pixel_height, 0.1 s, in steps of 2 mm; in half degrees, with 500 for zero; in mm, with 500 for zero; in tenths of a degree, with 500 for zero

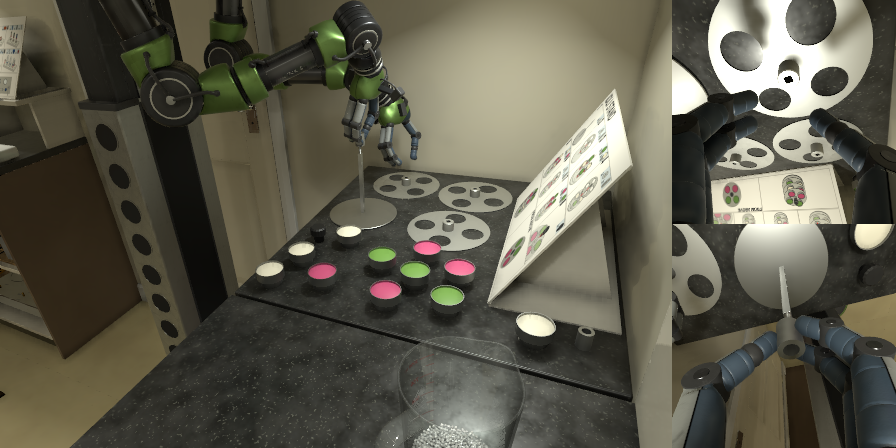R 31 302 951, -19 98 9, -57 -3 -82, 10, tips 0 -12 145, 12 17 146, -12 13 146. L 146 413 1097, 19 94 -28, 83 0 56, 42, tips 0 30 146, 12 -29 147, -12 -29 147. Base. Camera 1353, -4 48 88, 100 7 0

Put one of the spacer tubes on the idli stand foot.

R359139521500500500490t500512495i500485494m500491497 L403156470500500500499t500500500i500500500m500500500 B500500500
